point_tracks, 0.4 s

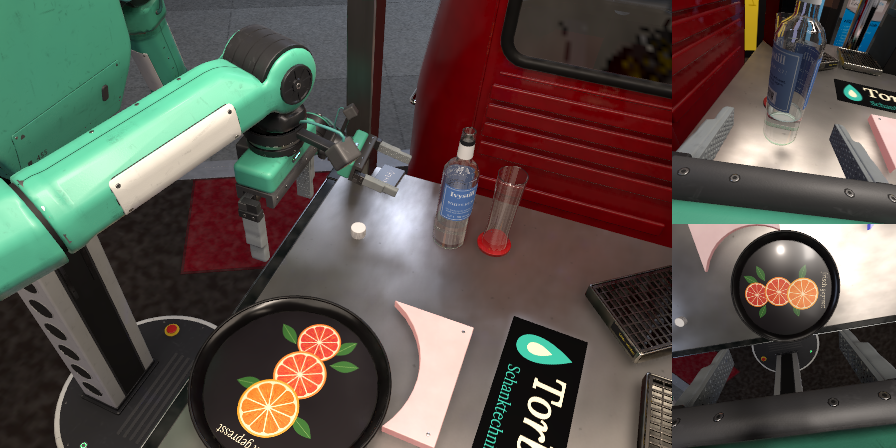R -65 -8 709, 0 70 72, -41 66 -64, 110. L 133 -106 1202, 91 41 -4, -34 68 -65, 100. Camera 1834, -1 -70 -72
0: (275.1, 140.0, 0.623)
1: (305.7, 185.1, 0.750)
2: (257.1, 252.6, 0.668)
10: (346.2, 150.0, 1.207)
11: (390.0, 191.2, 1.163)
12: (404.9, 155.8, 1.241)

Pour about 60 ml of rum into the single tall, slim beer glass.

0: (275.0, 139.8, 0.623)
1: (305.7, 184.9, 0.751)
2: (257.1, 252.4, 0.668)
10: (347.2, 152.5, 1.212)
11: (391.4, 192.9, 1.167)
12: (405.7, 157.7, 1.246)
